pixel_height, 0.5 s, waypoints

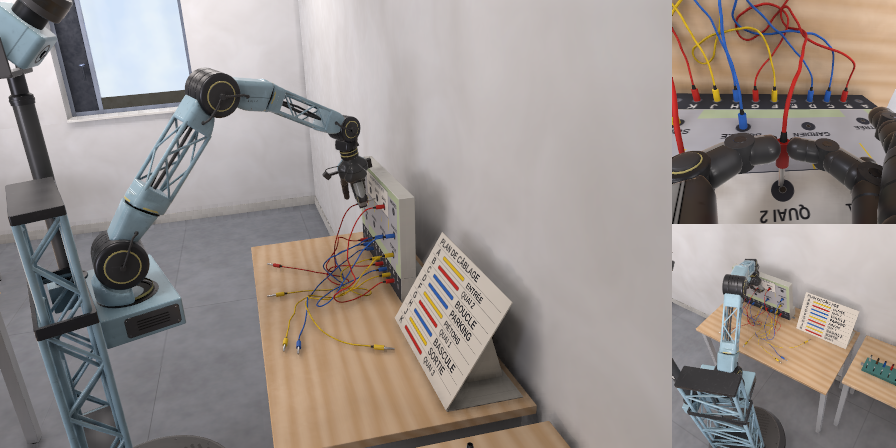R 41 630 1764, 15 98 14, -19 -11 98, 5, tips 0 -16 157, 30 95 176, 0 13 160, -30 95 176. Base. Camera 888, -3 37 93, 100 7 0

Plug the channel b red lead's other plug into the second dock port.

R361201260499500501495t500511493i500500500m500480488r500500500 B500500500
